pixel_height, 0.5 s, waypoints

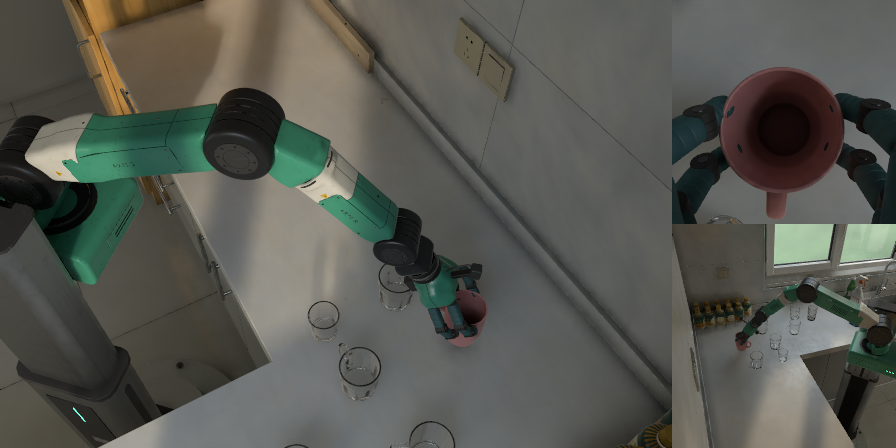R 234 1082 588, 54 84 -9, -17 0 -99, 63, tips 19 -41 146, 18 39 146, -18 38 147, -18 -40 146. Camera 1203, 0 81 59, 100 0 0

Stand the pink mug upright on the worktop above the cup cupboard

R465233124500472500485t500515497i500477495m500476494r500525495
